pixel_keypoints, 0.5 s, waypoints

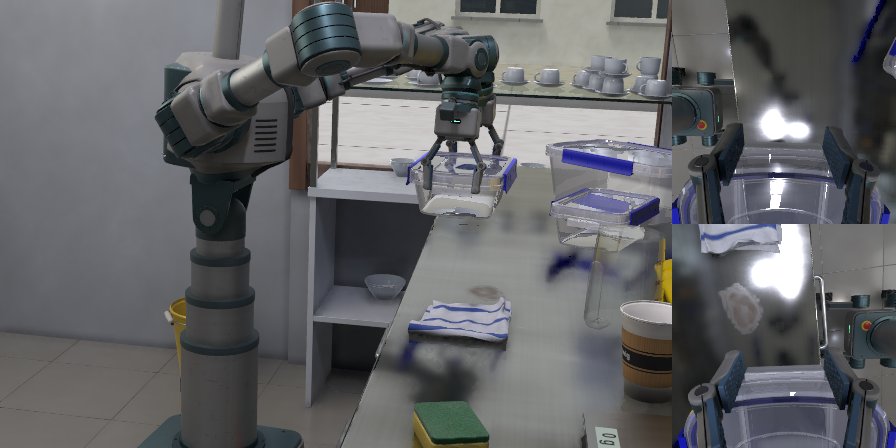R 198 -64 1690, -9 100 2, -96 -10 26, 70. L 274 -124 1949, 4 89 45, 96 9 -26, 70. Base. Camera 501, 3 -97 -24

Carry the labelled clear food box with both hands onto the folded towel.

R620338501637444502591438500 L638318498656407499616401497 B501484503
